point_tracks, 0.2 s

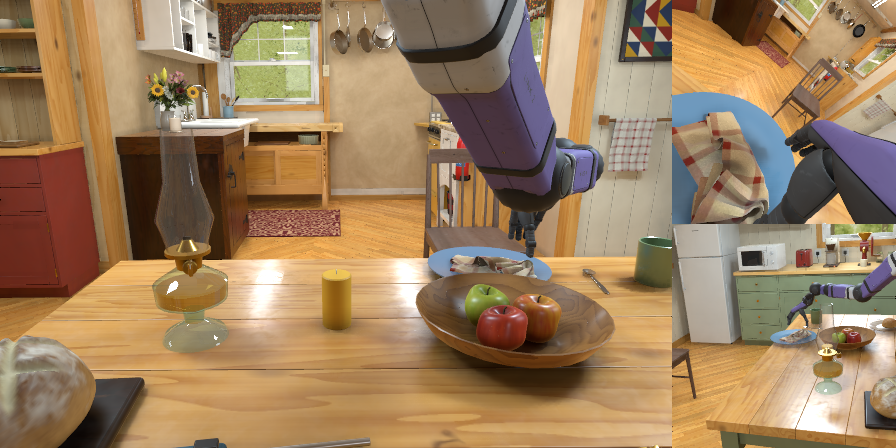R 416 42 1044, 1 96 27, 6 -27 96, 93, tips 15 -10 122, 21 104 119, 4 105 123, -13 105 119, -28 102 98. Base. Camera 390, -1 -97 -26
0: (525.5, 189.1, 1.012)
1: (529.0, 249.9, 0.990)
2: (512.8, 234.5, 1.098)
3: (0.015, -0.010, 0.122)
4: (0.021, 0.104, 0.119)
5: (0.004, 0.105, 0.123)
6: (-0.013, 0.105, 0.119)
7: (-0.028, 0.102, 0.098)
base: (0.000, 0.000, 0.000)

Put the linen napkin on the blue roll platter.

0: (527.7, 173.4, 1.000)
1: (531.2, 234.5, 0.977)
2: (514.6, 220.6, 1.086)
